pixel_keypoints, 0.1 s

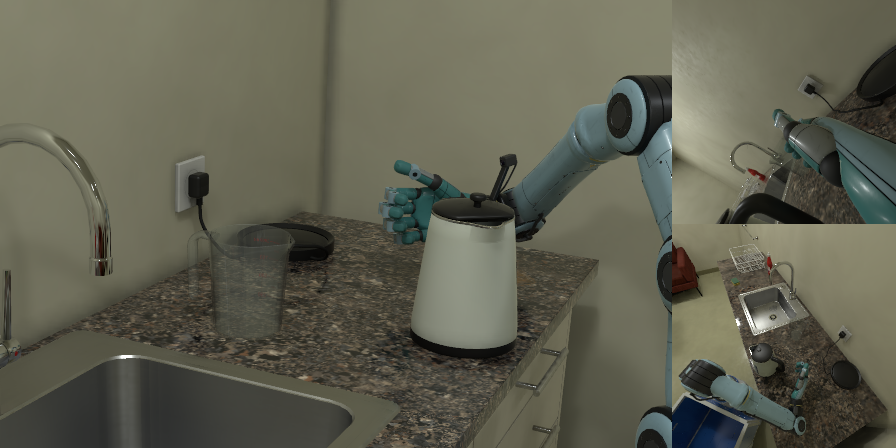R 140 -22 1724, -29 13 -95, -95 -12 27, 0, tips 76 114 94, 27 96 125, 6 100 132, -16 93 126, -38 82 108. Camera 593, 5 -96 -27

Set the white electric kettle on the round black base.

R601470489593485487581483487i500500500m500501500r500500500l500500500
